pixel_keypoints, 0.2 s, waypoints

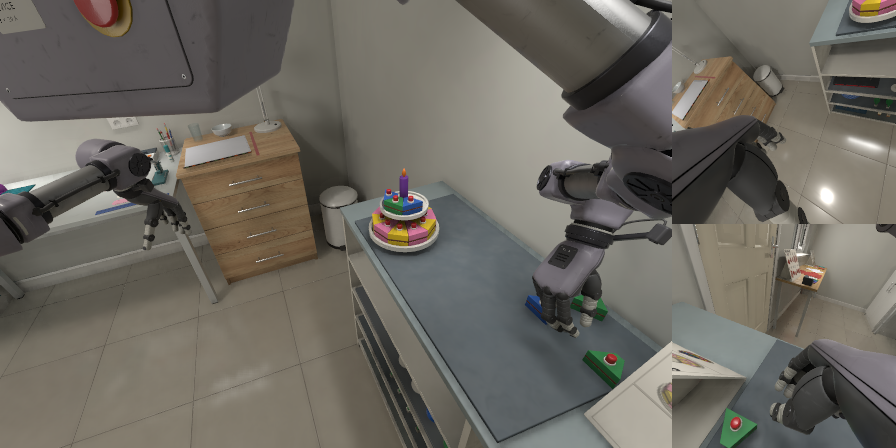R 411 170 544, 33 90 27, -92 38 -13, 15, tips 15 32 124, 22 62 126, 5 62 125, -11 40 66, -27 38 59. L -409 31 775, -1 95 30, -29 28 -91, 96, tips 15 12 123, 26 -105 124, 5 -106 125, -16 -106 122, -40 -102 103. Base. Camera 604, -11 -81 -58

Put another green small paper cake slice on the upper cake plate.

R762583457784663462768683453t499500500i500500500m500500500r500500499l500500500 L324445499312530500349507500 B500500500
